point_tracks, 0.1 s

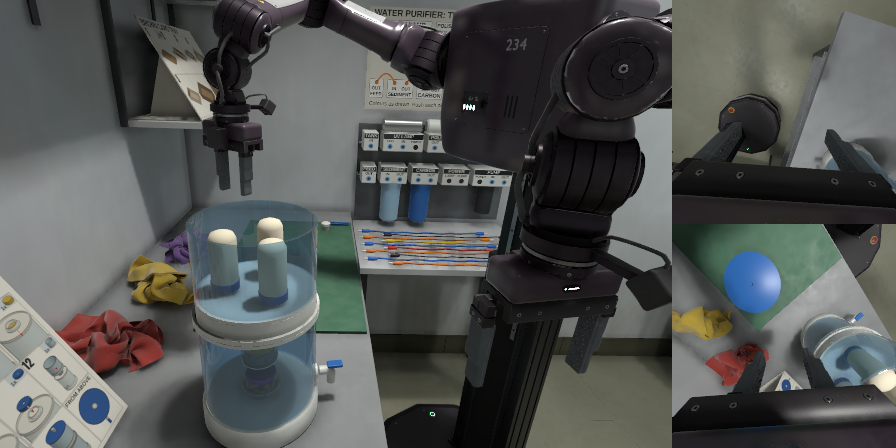R -194 -73 737, -3 93 36, 83 23 -52, 49. L 201 147 401, -3 93 37, -98 4 -19, 110. Base. Camera 1322, 3 -93 -36
0: (230.3, 120.9, 0.695)
1: (222.2, 182.0, 0.755)
2: (246.9, 188.3, 0.720)
10: (555.2, 261.3, 0.356)
11: (470.0, 370.6, 0.389)
12: (580.6, 357.1, 0.413)
base: (0.000, 0.000, 0.000)

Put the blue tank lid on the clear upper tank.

0: (234.4, 135.1, 0.745)
1: (226.0, 191.2, 0.805)
2: (250.1, 197.5, 0.772)
10: (554.7, 260.9, 0.357)
11: (469.8, 370.1, 0.389)
12: (580.3, 356.6, 0.413)
